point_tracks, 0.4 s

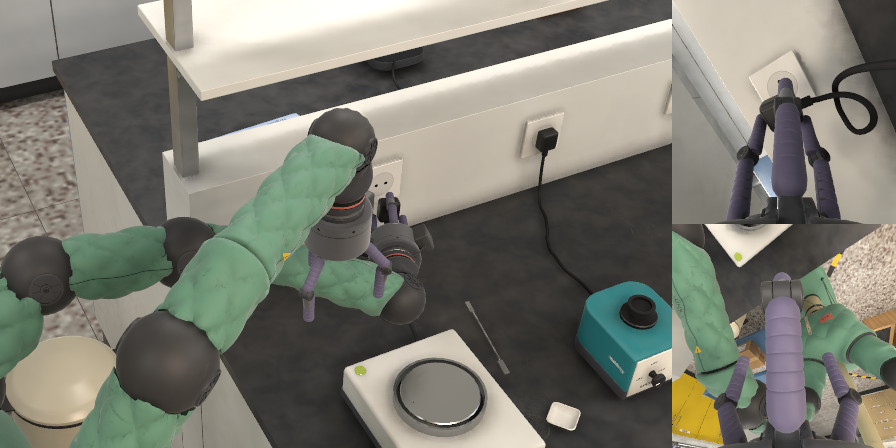R -3 89 1448, -4 76 65, 46 59 -66, 102. L 89 -18 1887, -3 -54 84, -5 84 53, 45. Camera 1351, 4 -76 -65
0: (336.6, 221.6, 1.370)
1: (311.4, 262.8, 1.489)
2: (354.6, 322.7, 1.408)
10: (393.1, 252.1, 1.786)
11: (386.2, 228.7, 1.905)
12: (389.2, 195.9, 1.870)

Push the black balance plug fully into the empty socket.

0: (336.5, 221.4, 1.370)
1: (311.3, 262.6, 1.489)
2: (354.5, 322.6, 1.408)
10: (412.2, 251.5, 1.813)
11: (398.7, 217.5, 1.922)
12: (401.1, 192.6, 1.887)
